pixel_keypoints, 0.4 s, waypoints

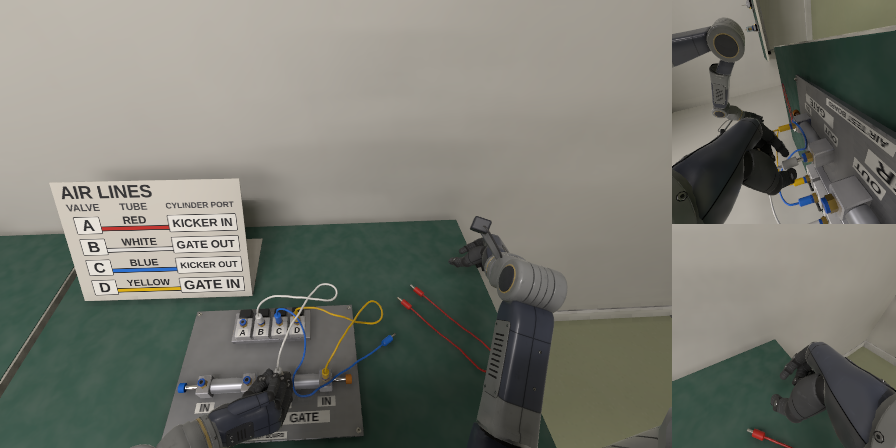R 277 71 674, -39 24 89, 73 -50 46, 14, tips 15 26 124, 15 67 126, 6 44 74, -10 40 66, -21 39 59. L -110 289 564, 17 -33 93, -99 -8 15, 9, tips 15 -30 125, 16 -64 126, 6 -43 73, -10 -41 64, -22 -39 59. Base. Camera 695, 0 -68 -74

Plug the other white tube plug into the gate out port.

R669531500616553498627538502t500500500i500500500m500499499l500500500 L413799462433718478446721481t500500500i499499500m500500500r500501502l500500500 B500500500
